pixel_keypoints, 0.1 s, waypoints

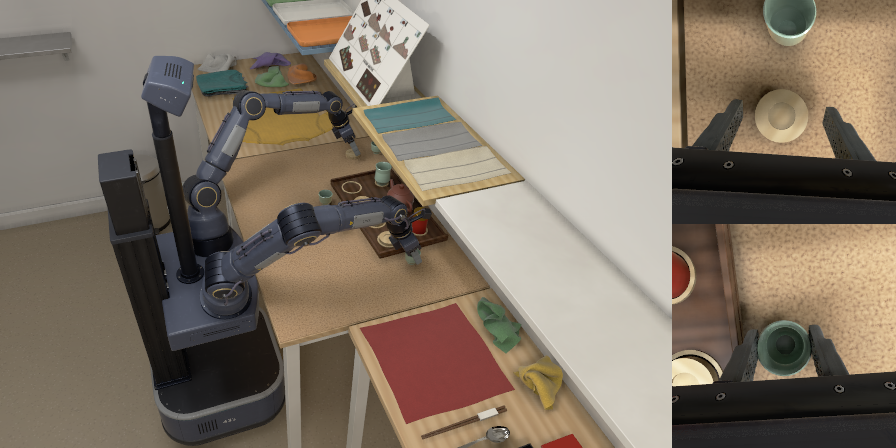R 243 94 1682, 39 60 71, 34 62 -71, 48. L 70 -305 2119, 39 62 68, 26 64 -73, 79. Base. Camera 1993, 3 -76 -65

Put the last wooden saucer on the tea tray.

R565511500573535498580553501 L505352503519395505513377501
